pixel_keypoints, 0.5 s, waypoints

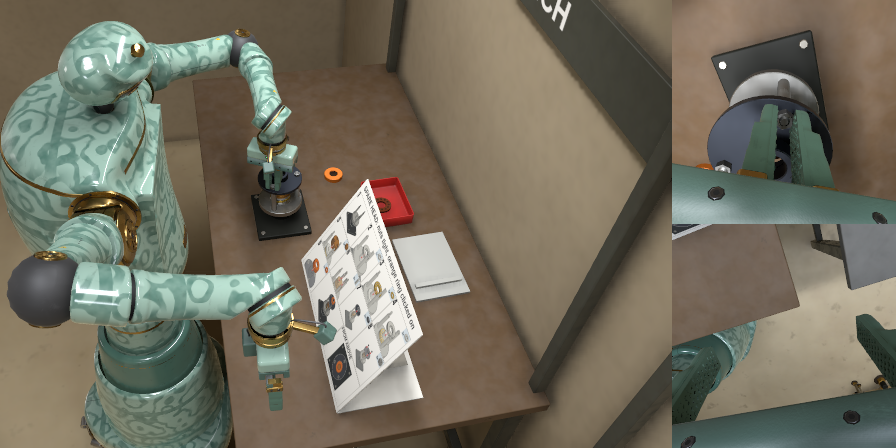R -104 244 1082, -4 67 74, 13 74 -66, 110. L -154 -99 1602, -5 67 74, -96 -23 13, 12. Base. Camera 1290, 5 -67 -74

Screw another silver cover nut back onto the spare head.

R435658500435667500440771500 L436384499436434503437444496 B500500500
